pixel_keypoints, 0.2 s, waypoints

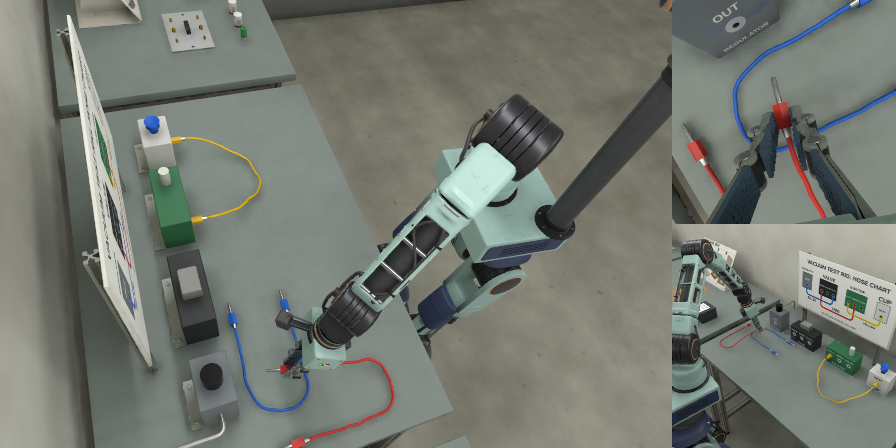R -88 286 998, -42 54 73, -8 -82 56, 16. Camera 1061, 13 -55 -82

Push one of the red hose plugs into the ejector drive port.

R480671498458709507458694498
